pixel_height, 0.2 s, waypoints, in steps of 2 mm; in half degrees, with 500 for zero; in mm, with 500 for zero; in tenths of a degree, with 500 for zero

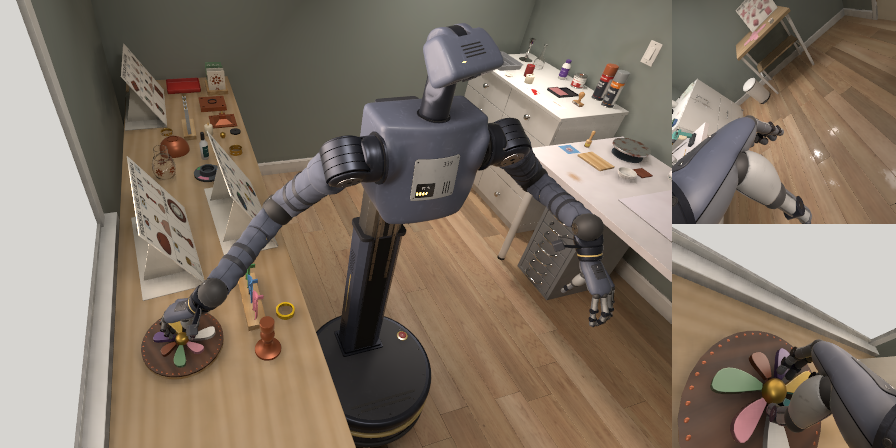R -355 1084 748, -2 100 3, -99 -2 14, 41, tips 15 19 124, 24 74 125, 6 75 126, -10 40 63, -21 39 57. L 738 918 782, 0 100 0, -32 0 95, 96, tips 15 12 123, 21 -106 124, 4 -106 125, -13 -107 122, -28 -104 102. Base. Camera 1890, 5 65 76, 100 -7 0

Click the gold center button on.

R180332406498500498501t500500500i500500500m500500500r500500502l501500502 L578305486 B500500500
